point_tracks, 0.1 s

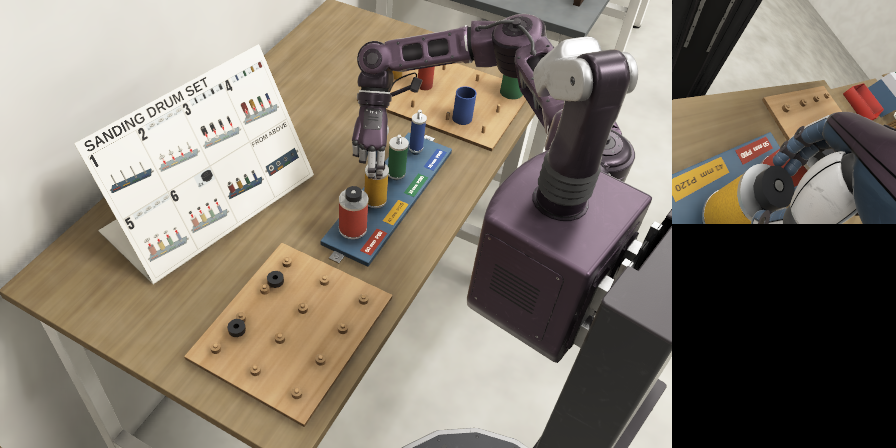R 79 -117 1432, 0 67 74, -11 73 -67, 39, tips 13 14 104, 20 65 106, 6 65 105, -8 34 55, -18 33 50. Base. Camera 1107, 0 -67 -74
0: (377.9, 115.3, 1.344)
1: (376.4, 153.3, 1.452)
2: (374.1, 173.7, 1.413)
3: (0.013, 0.014, 0.104)
4: (0.020, 0.065, 0.106)
5: (0.006, 0.065, 0.105)
6: (-0.008, 0.034, 0.055)
7: (-0.018, 0.033, 0.050)
base: (0.000, 0.000, 0.000)

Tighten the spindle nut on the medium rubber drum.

0: (378.8, 115.0, 1.343)
1: (377.5, 152.7, 1.452)
2: (375.6, 173.2, 1.413)
